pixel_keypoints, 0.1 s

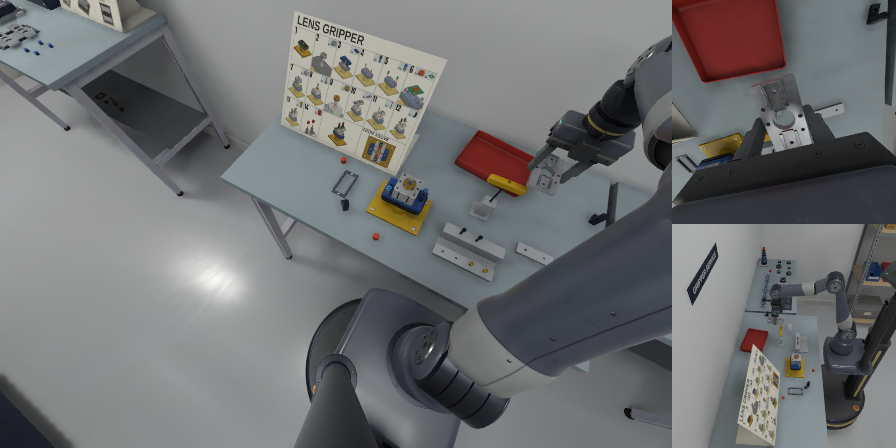R 468 -118 547, 1 44 90, 84 48 -24, 55. Base. Head 30 64. Camera 611, 0 -44 -90

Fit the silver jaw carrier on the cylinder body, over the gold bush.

R734353498672408496703427501 B500500500 E499500
